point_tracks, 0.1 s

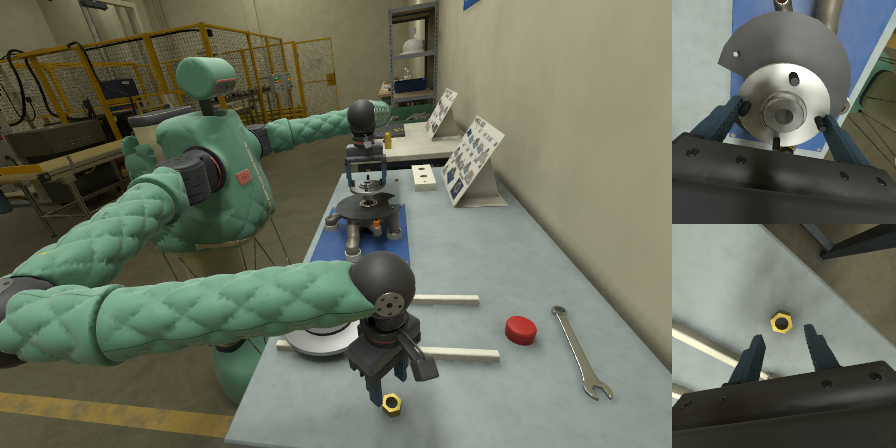R 86 263 497, 12 88 46, -75 38 -53, 50. L 101 -138 991, 12 88 45, -98 3 20, 99. Base. Camera 535, -12 -88 -45
0: (383.8, 330.9, 0.442)
1: (401.1, 369.8, 0.516)
2: (373.0, 398.1, 0.479)
10: (363.2, 144.1, 0.936)
11: (347.9, 181.8, 1.003)
12: (384.4, 179.8, 0.979)
base: (0.000, 0.000, 0.000)

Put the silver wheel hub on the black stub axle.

0: (383.7, 330.8, 0.442)
1: (401.0, 369.8, 0.516)
2: (372.8, 398.1, 0.479)
10: (363.0, 144.3, 0.937)
11: (349.2, 181.9, 1.002)
12: (382.6, 180.2, 0.981)
